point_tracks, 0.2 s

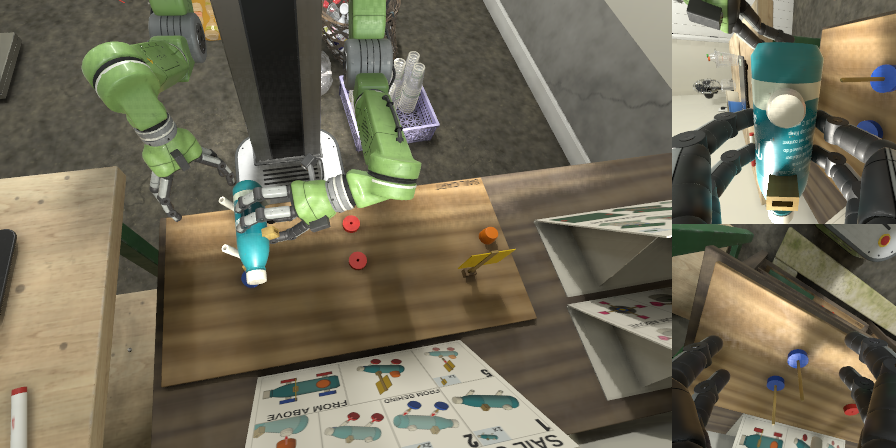R -277 -64 689, 11 57 81, 75 -59 31, 110, tips 18 -63 147, 18 63 147, -18 62 147, -18 -62 147. L -144 -1 592, -93 30 23, 32 31 89, 46, tips 19 31 146, 18 -31 146, -18 -31 146, -18 31 146. Base. Camera 740, 5 -41 -91
0: (168.7, 147.2, 0.592)
1: (170.1, 210.1, 0.669)
2: (225.8, 174.4, 0.709)
3: (0.018, -0.063, 0.147)
4: (0.018, 0.063, 0.147)
5: (-0.018, 0.062, 0.147)
6: (-0.018, -0.062, 0.147)
10: (315.2, 200.9, 0.564)
11: (262.2, 227.9, 0.621)
12: (241.8, 216.2, 0.562)
13: (0.019, 0.031, 0.146)
14: (0.018, -0.031, 0.146)
15: (-0.018, -0.031, 0.146)
16: (-0.018, 0.031, 0.146)
base: (0.000, 0.000, 0.000)

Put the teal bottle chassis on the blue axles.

0: (168.8, 147.3, 0.592)
1: (170.2, 210.1, 0.669)
2: (225.8, 174.5, 0.709)
5: (-0.018, 0.063, 0.147)
6: (-0.018, -0.063, 0.147)
10: (318.3, 210.8, 0.598)
11: (259.1, 231.5, 0.631)
12: (248.0, 221.5, 0.584)
13: (0.019, 0.010, 0.140)
14: (0.018, 0.001, 0.135)
15: (-0.018, 0.001, 0.135)
16: (-0.018, -0.001, 0.135)
